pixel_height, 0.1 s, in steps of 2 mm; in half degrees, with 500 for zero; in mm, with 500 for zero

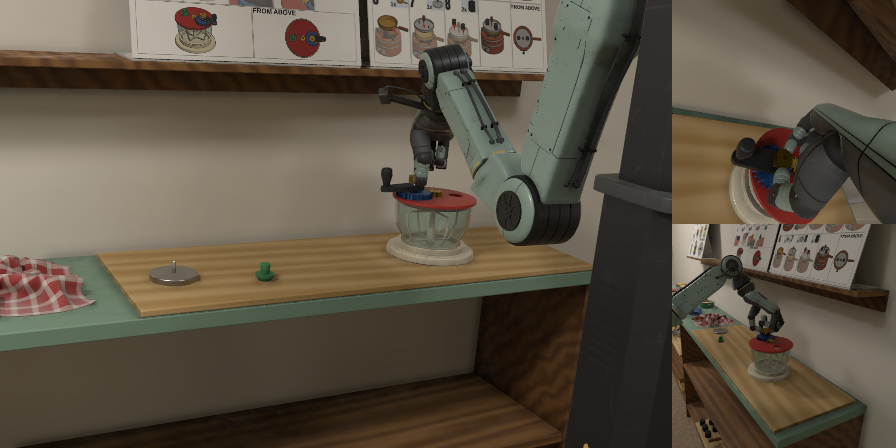R 183 332 1596, 0 100 0, 9 0 100, 13, tips 22 33 128, 23 79 131, 8 53 79, -13 49 71. Camera 1303, 2 25 97, 100 -7 0

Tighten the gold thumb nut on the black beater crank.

R418183486500461500506t500496500i499506499m500499505r500499503
